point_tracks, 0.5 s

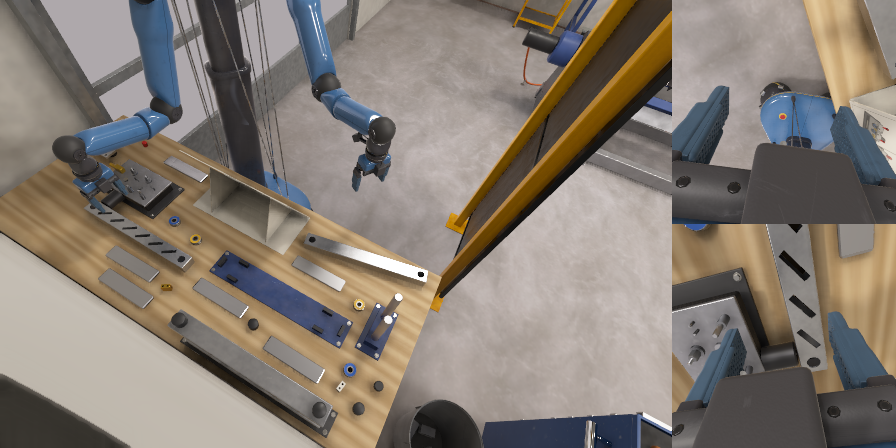R -735 -81 1067, -8 54 84, -52 69 -49, 76. L 110 -144 1106, -9 54 84, -88 36 -32, 94. Base. Camera 1884, 9 -54 -84
0: (90.5, 174.0, 0.967)
1: (122.9, 188.8, 1.091)
2: (97.6, 208.1, 1.044)
10: (374.2, 155.4, 1.005)
11: (353.1, 186.0, 1.088)
12: (381.5, 175.3, 1.124)
base: (0.000, 0.000, 0.000)

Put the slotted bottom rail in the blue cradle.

0: (91.1, 173.5, 0.966)
1: (123.4, 188.5, 1.091)
2: (98.0, 207.7, 1.043)
10: (374.8, 155.4, 1.006)
11: (353.6, 185.9, 1.089)
12: (381.9, 175.3, 1.125)
base: (0.006, -0.030, 0.052)
